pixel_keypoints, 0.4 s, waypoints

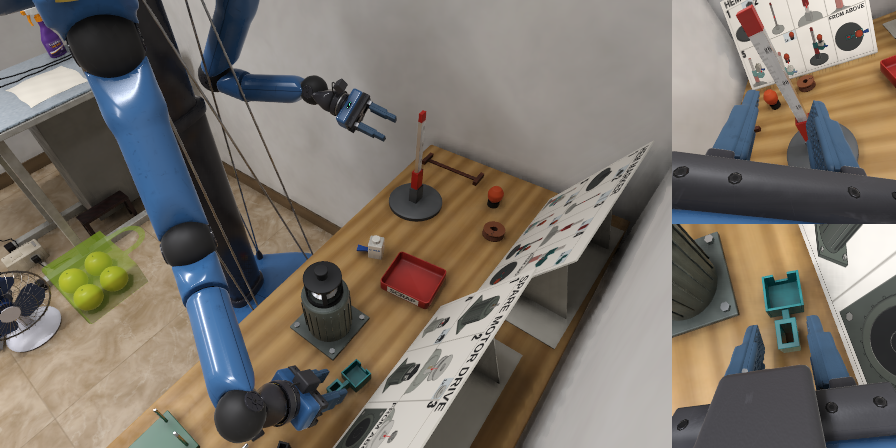R -11 309 807, 58 12 80, 66 51 -55, 42. L 129 -248 1086, 84 49 -22, -51 86 0, 45. Base. Camera 855, -8 -69 -72

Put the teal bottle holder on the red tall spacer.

R457766534489731527507762532 L509324500 B500500500
